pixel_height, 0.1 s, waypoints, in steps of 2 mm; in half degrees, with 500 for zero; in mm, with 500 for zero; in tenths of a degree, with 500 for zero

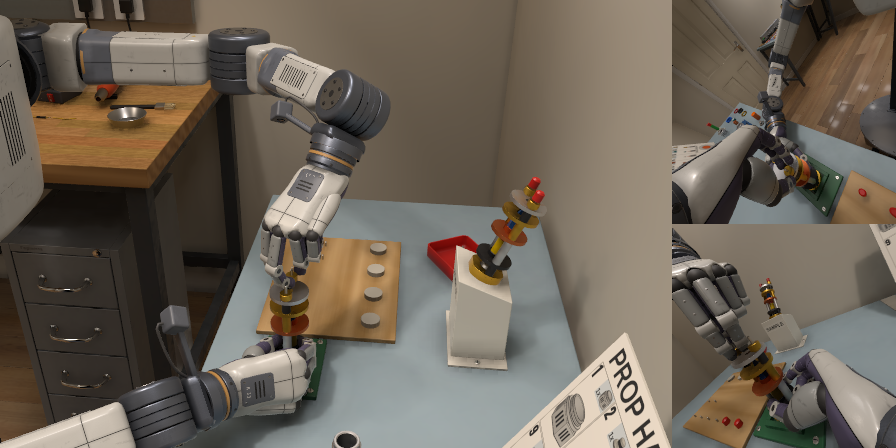R -57 611 744, 15 36 92, 99 -12 -12, 8, tips 22 30 124, 17 63 125, 6 43 72, -10 40 64, -21 39 58. L -53 510 769, -1 100 -1, 59 1 80, 14, tips 14 -32 124, 24 -61 126, 6 -62 125, -10 -43 56, -22 -42 51. Base. Camera 1475, 0 50 87, 100 -1 0

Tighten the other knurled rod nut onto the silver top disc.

R289353425497500502501t493499500i498501500m501500499r500500500l500500499 L292270483499447500500t501501500i500499500m500500500r500502504l500501503 B500500500
